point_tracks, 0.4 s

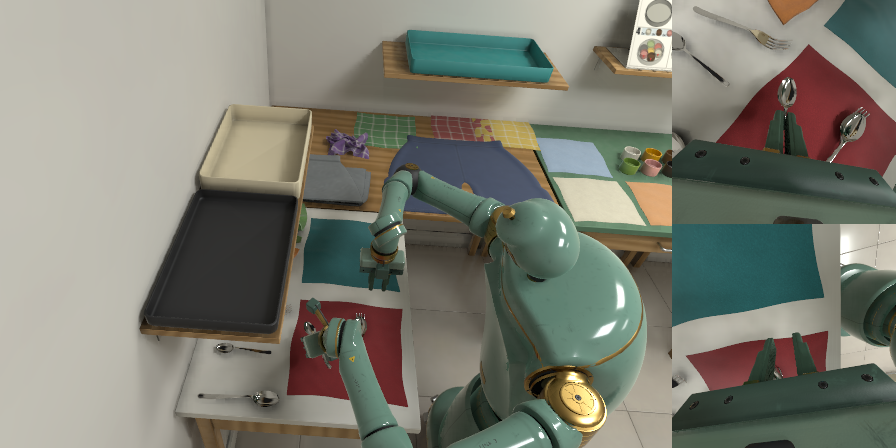R 113 167 1251, -5 74 67, 100 7 1, 24. L -45 280 1118, -29 24 92, 90 -26 35, 4. Base. Camera 1028, 5 -73 -68
0: (382.0, 254.0, 1.170)
1: (368.4, 284.0, 1.251)
2: (384.7, 285.1, 1.251)
10: (330.7, 338.1, 1.007)
11: (321.1, 337.0, 1.122)
12: (311.9, 340.5, 1.114)
base: (0.000, 0.000, 0.000)

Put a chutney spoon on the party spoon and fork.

0: (385.3, 249.5, 1.185)
1: (371.6, 279.5, 1.266)
2: (387.8, 280.6, 1.266)
10: (344.0, 336.0, 1.011)
11: (340.1, 334.4, 1.129)
12: (332.0, 335.4, 1.125)
